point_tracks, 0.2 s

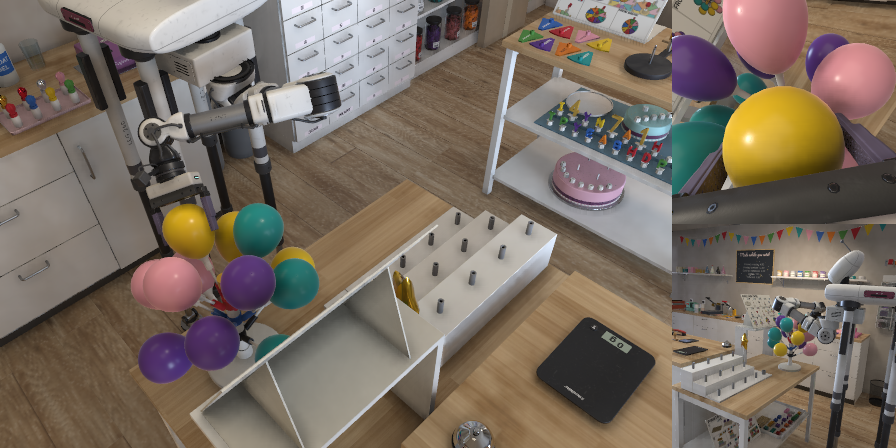R -316 18 1236, 31 95 5, -92 29 26, 106. Base. Camera 2004, -5 -71 -70
0: (171.0, 178.6, 1.231)
1: (214.1, 223.2, 1.220)
2: (164.3, 239.7, 1.253)
base: (0.000, 0.000, 0.000)

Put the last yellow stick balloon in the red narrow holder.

0: (171.6, 178.8, 1.232)
1: (215.4, 223.2, 1.221)
2: (164.0, 240.0, 1.255)
